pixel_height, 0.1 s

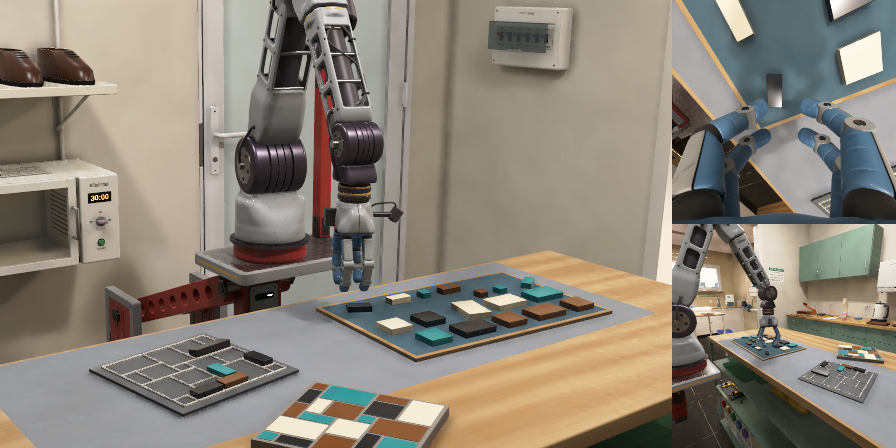R 39 497 1642, -1 100 -1, 21 0 -98, 30, tips 18 -23 146, 18 23 147, -18 23 147, -18 -23 147. Camera 570, 1 23 97, 100 -2 0

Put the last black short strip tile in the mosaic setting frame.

R358288051501505499500t500501500i500500500m500500500r500500500
